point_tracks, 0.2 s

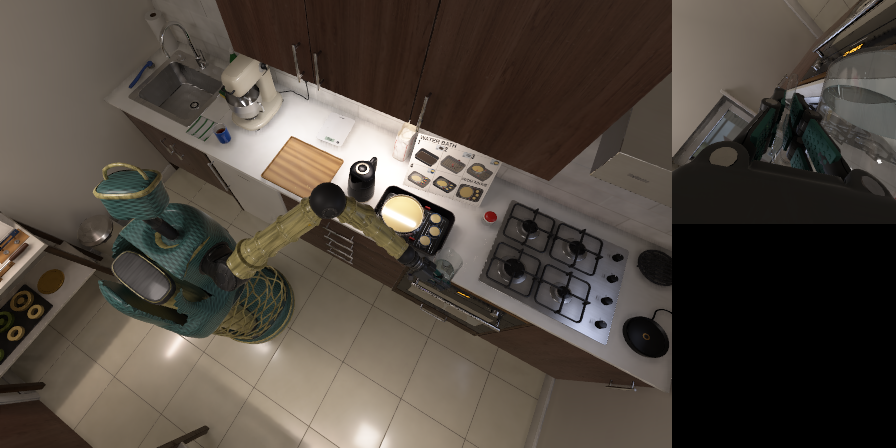R 463 261 1364, 77 60 21, 33 -66 68, 9. Base. Camera 1544, -3 -40 -92
0: (422.4, 267.7, 1.339)
1: (441.9, 286.2, 1.354)
2: (442.6, 280.8, 1.374)
base: (0.000, 0.000, 0.000)

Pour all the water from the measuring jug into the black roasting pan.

0: (416.4, 267.3, 1.339)
1: (436.4, 285.3, 1.354)
2: (436.7, 281.8, 1.369)
